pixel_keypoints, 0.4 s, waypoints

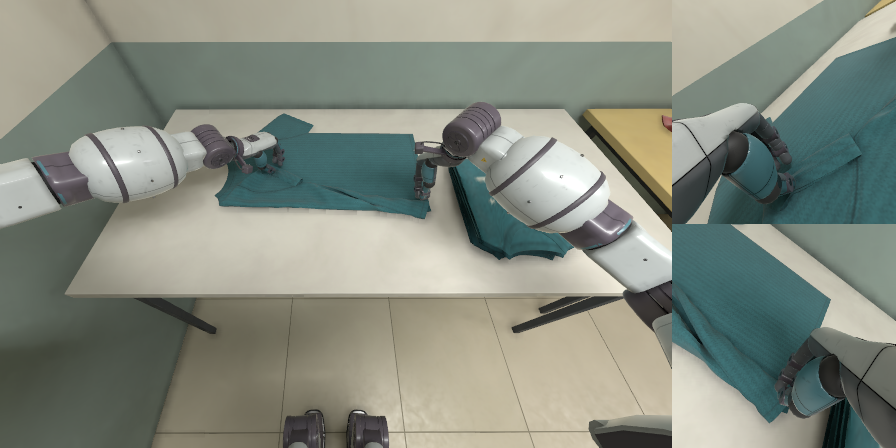R 255 -87 744, 0 79 61, 0 -61 79, 0, tips 21 57 150, 30 68 154, 6 63 152. L -209 -203 864, 14 35 93, -50 83 -24, 15, tips 21 -39 153, 30 -74 154, 6 -75 154. Base. Head 0 56. Camera 1438, 0 -56 -83

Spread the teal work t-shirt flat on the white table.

R594396499586457500584452500t504516493i499485494m500497499 L428369510438412507445397510t500507501i500495500m500496500 B500500500 E501500
